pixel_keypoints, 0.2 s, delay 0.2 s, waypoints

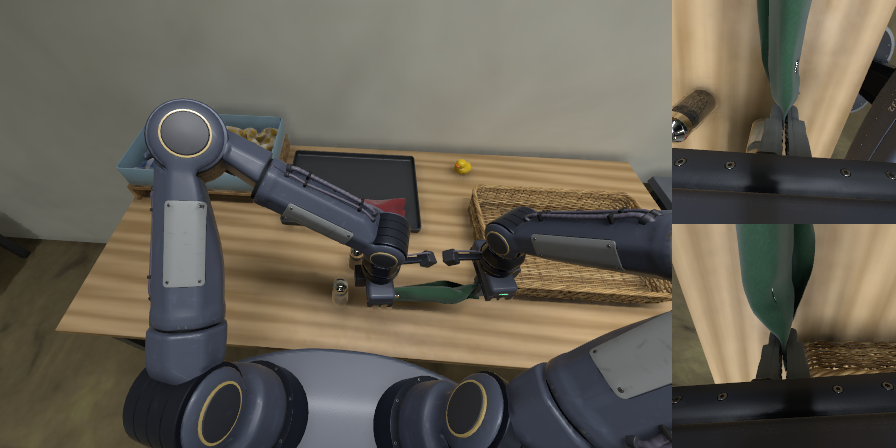R 316 144 663, 12 58 80, -2 -81 59, 4. L 81 154 657, 0 58 82, 2 82 -58, 3. Base. Head 5 55. Camera 712, 0 -57 -82

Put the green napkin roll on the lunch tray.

R664504450648561454644542461 L544510453537567458536548464 B500500500 E503500
